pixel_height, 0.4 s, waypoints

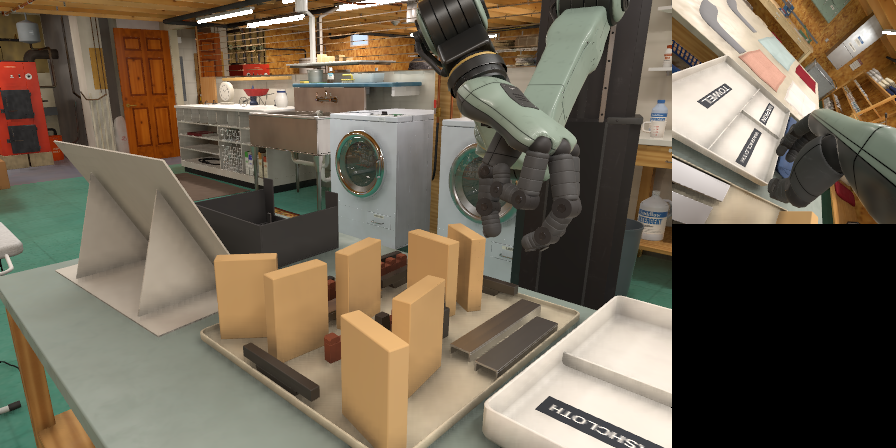R 198 163 524, -13 99 -9, 59 0 -81, 37, tips 20 27 148, 30 83 150, 8 83 149, -13 48 79. Base. Camera 370, 0 28 96, 100 2 0

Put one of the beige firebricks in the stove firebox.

R420263159496468504501t500501500i500501500m501501500r500500500 B500500500
